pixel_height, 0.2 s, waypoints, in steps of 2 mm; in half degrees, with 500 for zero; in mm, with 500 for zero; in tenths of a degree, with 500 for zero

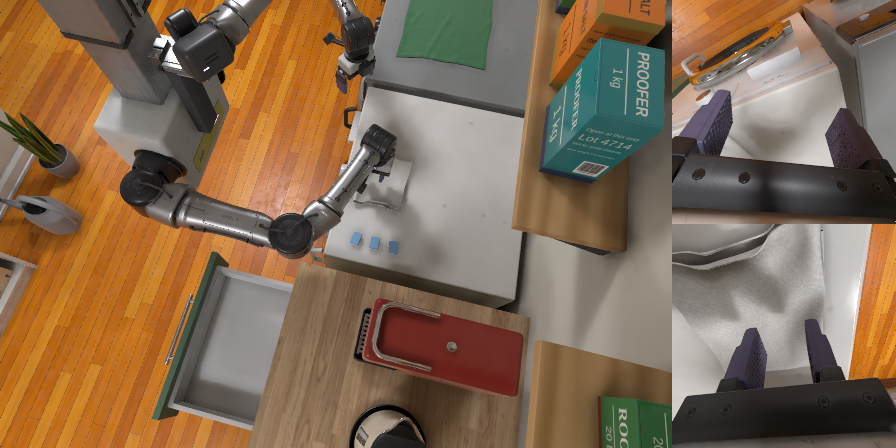R 107 1132 561, 0 100 0, -96 0 27, 40. L 54 1064 845, 0 100 0, 76 0 65, 94. Base. Camera 2036, 0 94 33, 100 0 0

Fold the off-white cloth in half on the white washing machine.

R374175443501500500500 L354077486 B500500500
